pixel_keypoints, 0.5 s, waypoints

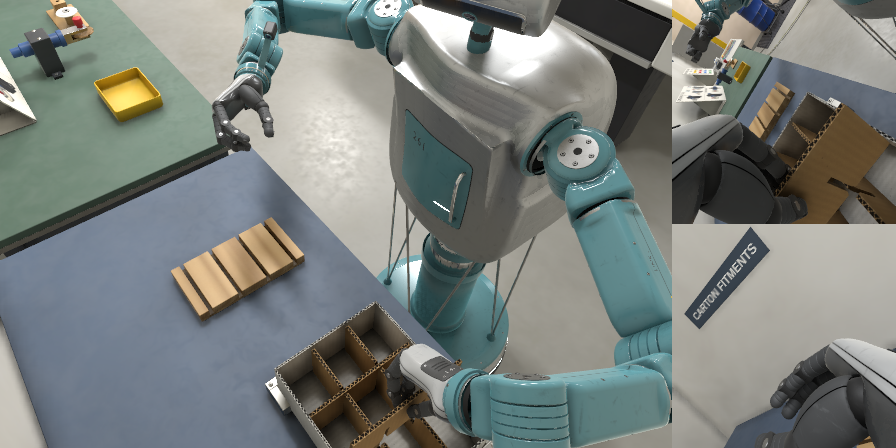R -128 -142 806, 52 72 -46, -85 40 -34, 26, tips 15 26 125, 21 67 125, 5 67 125. L 95 233 658, -21 69 70, 51 69 -52, 1, tips 16 -37 124, 21 -54 125, 4 -53 126. Base. Camera 811, 0 -64 -77

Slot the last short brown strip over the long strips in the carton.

R388300500t500500500i500499500m500500500 L601711526574783527567766523t499490497i500505498m500504498 B500500500
